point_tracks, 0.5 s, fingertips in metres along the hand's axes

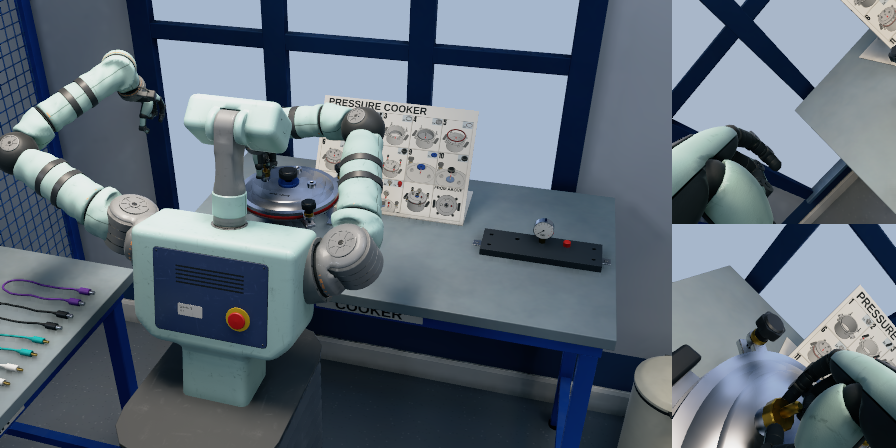R -171 -120 1911, 1 85 53, 40 -49 78, 10, tips 14 23 91, 14 55 92, 5 36 58. L -444 -238 1903, 1 86 51, -29 49 -82, 37, tips 13 -5 95, 13 -73 96, 6 -36 62. Base. Camera 1924, -1 -85 -52
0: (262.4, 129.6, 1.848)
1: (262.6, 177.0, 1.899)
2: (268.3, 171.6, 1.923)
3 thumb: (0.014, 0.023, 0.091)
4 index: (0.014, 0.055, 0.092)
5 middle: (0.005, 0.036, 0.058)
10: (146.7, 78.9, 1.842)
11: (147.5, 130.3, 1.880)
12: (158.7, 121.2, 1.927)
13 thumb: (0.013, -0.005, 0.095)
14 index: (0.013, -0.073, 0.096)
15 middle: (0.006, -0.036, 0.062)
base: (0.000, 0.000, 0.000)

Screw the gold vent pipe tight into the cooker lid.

0: (262.1, 129.9, 1.848)
1: (263.0, 176.3, 1.904)
2: (267.6, 172.9, 1.918)
3 thumb: (0.017, 0.045, 0.078)
4 index: (0.019, 0.033, 0.078)
5 middle: (0.005, 0.036, 0.054)
10: (146.7, 78.9, 1.842)
11: (147.5, 130.3, 1.880)
12: (158.8, 121.2, 1.927)
13 thumb: (0.013, -0.004, 0.096)
15 middle: (0.006, -0.037, 0.062)
